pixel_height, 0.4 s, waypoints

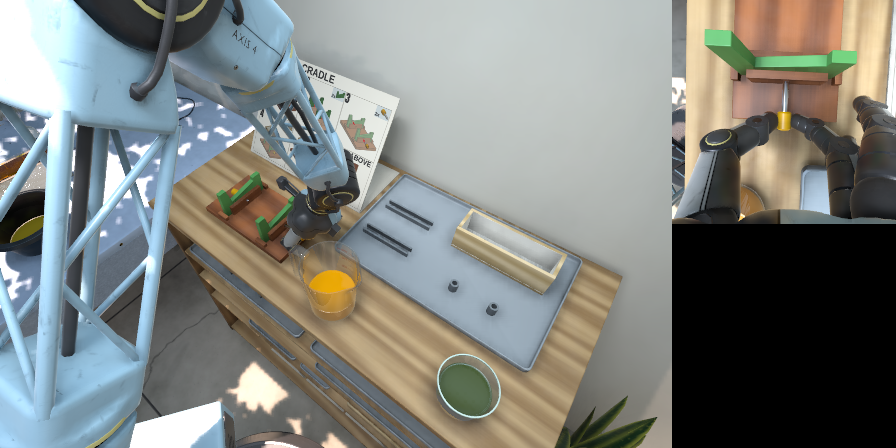R -111 713 548, -32 91 26, 63 0 77, 12, tips 0 -19 175, 30 95 176, 0 17 178, -30 95 176. Base. Camera 756, -3 78 63, 100 4 0

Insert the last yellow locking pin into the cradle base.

R299232042500500500488t500517493i500500500m500472486r500500500 B500500500
